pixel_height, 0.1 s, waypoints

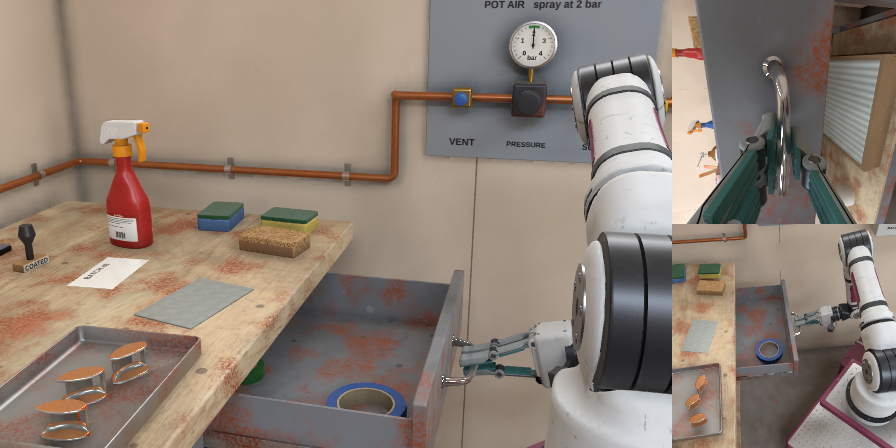R 201 520 943, -93 26 27, 25 97 -7, 10. Camera 571, 0 30 95, 100 1 0

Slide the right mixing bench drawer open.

R482365049500499500490
